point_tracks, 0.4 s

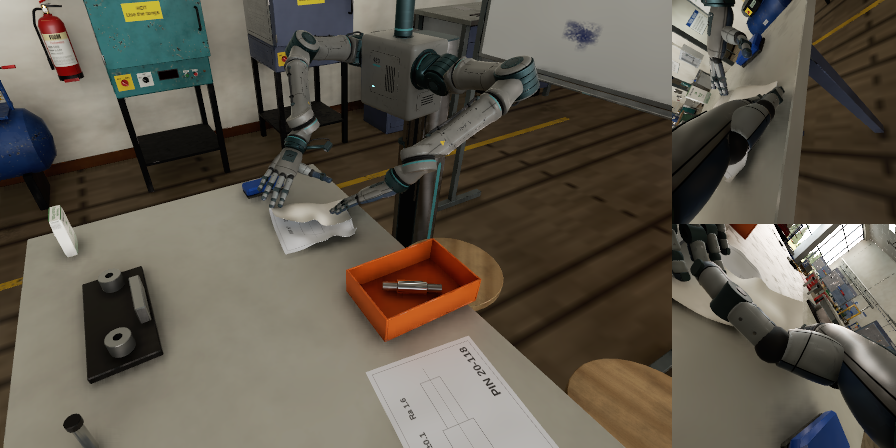R -141 -73 1128, -22 87 43, -20 40 -90, 90, tips 121 27 39, 24 128 105, 4 137 109, -18 142 92, -39 120 81. L 88 -2 1064, -6 90 42, 92 21 -32, 26, tips 55 -104 74, 27 -140 92, 4 -148 98, -18 -142 92, -39 -120 81. Camera 1492, -2 -81 -59
0: (291.9, 156.4, 1.076)
1: (290.5, 190.6, 1.177)
2: (278.3, 203.9, 1.078)
3: (0.121, 0.027, 0.039)
4: (0.024, 0.128, 0.105)
5: (0.004, 0.137, 0.109)
6: (-0.018, 0.142, 0.092)
7: (-0.039, 0.120, 0.081)
10: (373.0, 179.1, 1.013)
11: (376.6, 224.1, 1.057)
12: (360.3, 220.4, 1.071)
13: (0.055, -0.104, 0.074)
14: (0.027, -0.140, 0.092)
15: (0.004, -0.148, 0.098)
16: (-0.018, -0.142, 0.092)
17: (-0.039, -0.120, 0.081)

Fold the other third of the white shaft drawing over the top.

0: (291.8, 156.5, 1.076)
1: (288.4, 192.9, 1.160)
2: (280.6, 201.4, 1.096)
3: (0.086, 0.087, 0.070)
4: (0.027, 0.141, 0.091)
5: (0.004, 0.148, 0.098)
6: (-0.018, 0.142, 0.091)
7: (-0.040, 0.120, 0.081)
10: (372.7, 179.5, 1.014)
11: (376.5, 224.3, 1.057)
12: (360.4, 220.8, 1.072)
13: (0.056, -0.104, 0.075)
14: (0.027, -0.139, 0.092)
15: (0.005, -0.147, 0.099)
16: (-0.017, -0.142, 0.092)
17: (-0.039, -0.119, 0.082)
